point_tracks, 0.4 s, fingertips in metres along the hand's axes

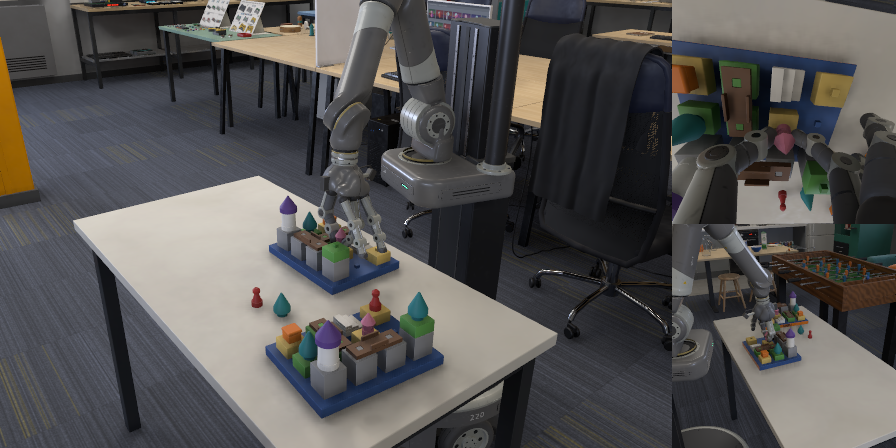R 11 29 1390, -4 95 31, 66 26 -70, 16, tips 0 -21 176, 30 105 171, 0 18 178, -30 105 171. Base. Camera 684, 0 -91 -42
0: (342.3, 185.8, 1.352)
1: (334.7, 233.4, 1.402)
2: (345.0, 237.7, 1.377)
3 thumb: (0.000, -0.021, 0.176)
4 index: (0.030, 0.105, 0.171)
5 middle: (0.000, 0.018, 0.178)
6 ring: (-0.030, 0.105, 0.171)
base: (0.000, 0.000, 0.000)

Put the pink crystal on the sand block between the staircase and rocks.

0: (341.4, 186.0, 1.354)
1: (336.2, 234.7, 1.398)
2: (343.0, 236.9, 1.384)
3 thumb: (0.000, -0.013, 0.173)
4 index: (0.030, 0.095, 0.176)
5 middle: (0.000, 0.008, 0.174)
6 ring: (-0.030, 0.096, 0.175)
